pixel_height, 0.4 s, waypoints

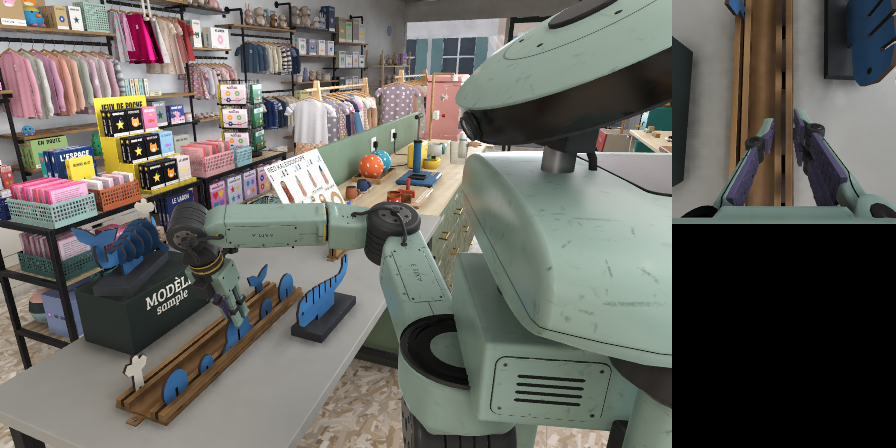R -224 490 846, 16 92 37, 92 0 -39, 24. Base. Camera 586, 0 33 94, 100 1 0

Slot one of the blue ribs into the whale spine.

R232311096500500500476 B500500500
